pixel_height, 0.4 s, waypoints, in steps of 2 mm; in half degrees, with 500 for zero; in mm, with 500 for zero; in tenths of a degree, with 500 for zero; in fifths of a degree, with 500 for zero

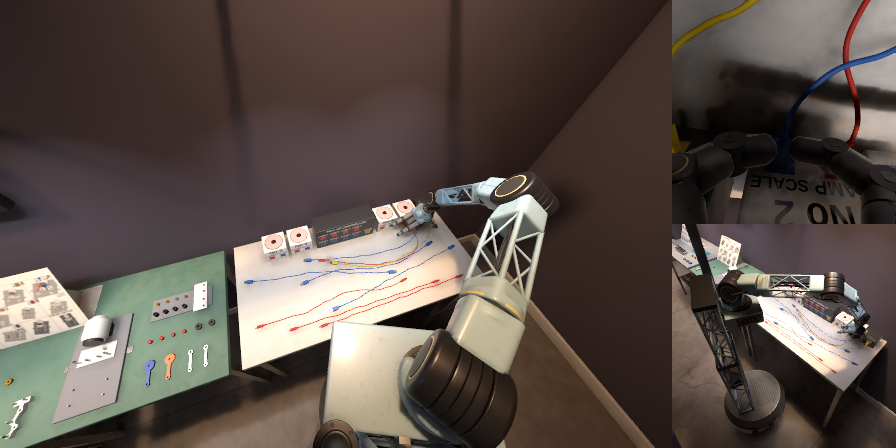R 446 1061 813, -11 97 21, -91 -1 -42, 10, tips 0 -18 157, 30 125 156, 0 15 160, -30 127 155. Base. Head 6 53. Camera 1994, 0 80 61, 100 0 0

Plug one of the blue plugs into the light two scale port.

R412222466501500501503t500499500i500501499m500501500r500493506
